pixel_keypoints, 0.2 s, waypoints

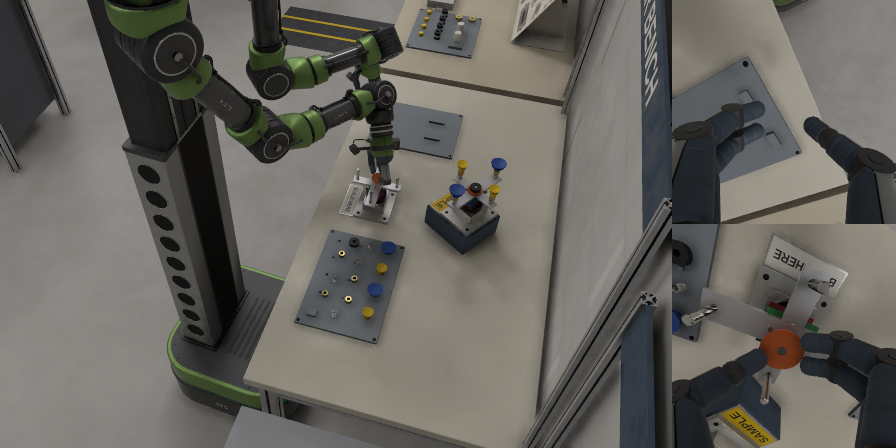R 117 -125 1755, -1 65 76, -22 -75 63, 27, tips 0 -23 130, 12 22 131, -12 21 131. L 91 -390 1976, -1 64 77, -66 -58 48, 36, tips 0 27 145, 12 -26 147, -12 -26 146. Base. Camera 1374, 1 -65 -76

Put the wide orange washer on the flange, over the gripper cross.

R543379502542434505539422499t500504498i500497499m500498499 L530260500523303499534314501t500500500i500500500m500500500 B500500500
